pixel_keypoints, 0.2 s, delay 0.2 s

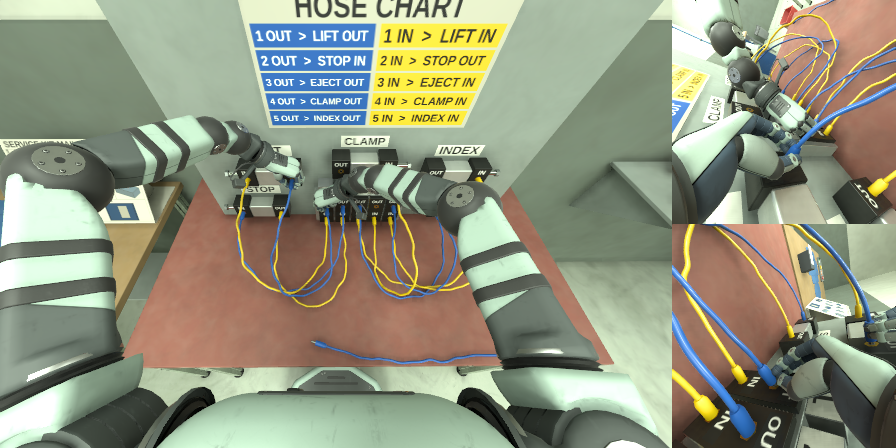R -34 -51 787, -3 25 97, -100 6 -5, 0, tips 8 41 99, 18 43 103, 5 46 105, -8 37 46. L -125 -112 685, 0 36 93, -100 1 0, 8, tips 13 -28 104, 19 -48 106, 7 -48 104, -8 -37 47. Base. Head 0 54. Camera 1547, 0 -58 -81

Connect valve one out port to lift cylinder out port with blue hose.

R489456507493476506487476506t505493503i502503501m499497499r500498504 L447400503452439502459439503t502474488i498513495m496515492r500500500 B500500500
